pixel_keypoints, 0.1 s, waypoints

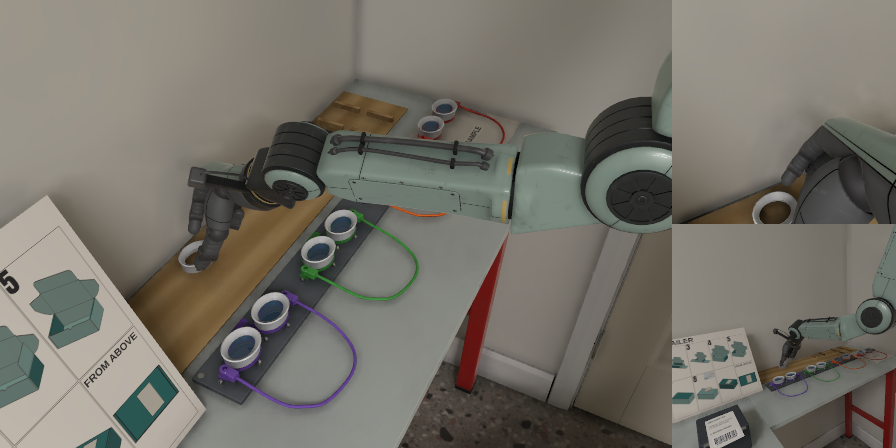R -189 23 930, -43 75 50, -28 -63 72, 34, tips 19 19 148, 19 93 150, 8 52 90, -13 49 80. Base. Camera 1428, 0 -75 -66

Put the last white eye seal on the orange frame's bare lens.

R393424506365543508361508504t500500500i499499500m501500499r500500499 B500500500
